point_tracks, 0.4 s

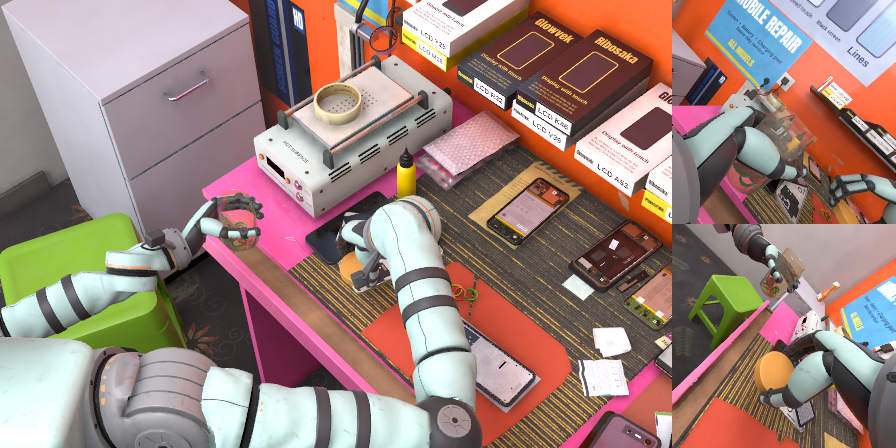R 35 63 1434, 5 63 77, -56 -62 55, 49, tips 14 7 104, 18 69 105, 4 68 105. L -124 -10 1468, 99 1 -10, -7 75 -65, 29, tips 13 -11 106, 18 -56 104, 4 -50 105. Camera 1262, -6 -63 -77
0: (355.7, 213.7, 1.342)
1: (372.1, 280.5, 1.415)
2: (345.6, 250.7, 1.453)
3: (0.014, 0.007, 0.104)
4: (0.018, 0.069, 0.105)
5: (0.004, 0.068, 0.105)
10: (177.0, 215.9, 1.480)
11: (251.9, 228.5, 1.452)
12: (255.9, 204.3, 1.484)
13: (0.013, -0.011, 0.106)
14: (0.018, -0.056, 0.104)
15: (0.004, -0.050, 0.105)

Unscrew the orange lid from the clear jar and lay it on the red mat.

0: (381.7, 236.2, 1.355)
1: (389.2, 300.1, 1.430)
2: (377.8, 272.4, 1.464)
3: (0.017, 0.047, 0.092)
4: (0.017, 0.041, 0.098)
5: (0.004, 0.053, 0.101)
10: (177.0, 215.8, 1.480)
11: (252.5, 224.8, 1.457)
12: (255.3, 207.8, 1.480)
13: (0.015, -0.039, 0.102)
14: (0.017, -0.039, 0.099)
15: (0.004, -0.042, 0.102)
